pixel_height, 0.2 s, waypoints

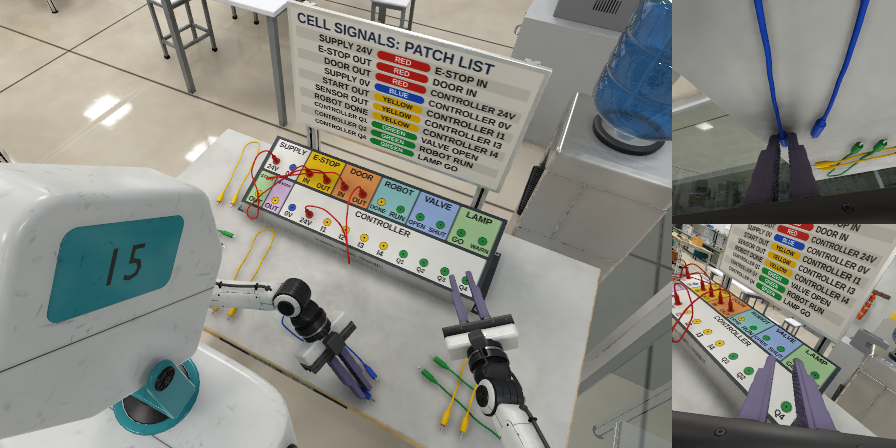R 268 809 488, -4 17 98, 95 -29 9, 23. L 59 962 312, 55 70 -46, 65 0 76, 11. Base. Camera 981, 0 79 62, 100 0 0

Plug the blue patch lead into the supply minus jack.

R461279172 L360386023500500500489 B500500500
